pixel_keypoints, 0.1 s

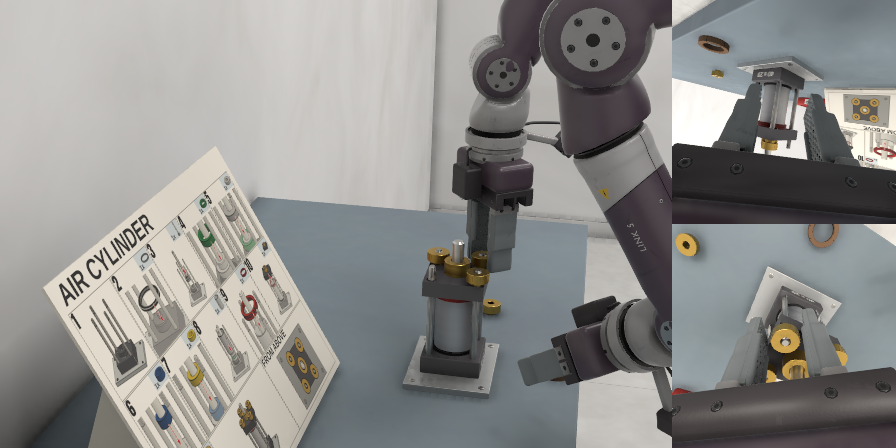R 181 36 1320, 0 94 35, 40 32 -86, 34. L 227 149 1189, -44 30 85, -85 18 -50, 42. Base. Camera 633, 1 -94 -35

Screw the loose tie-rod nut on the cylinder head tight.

R653399503627535496668551509 L785673500689718500733697500
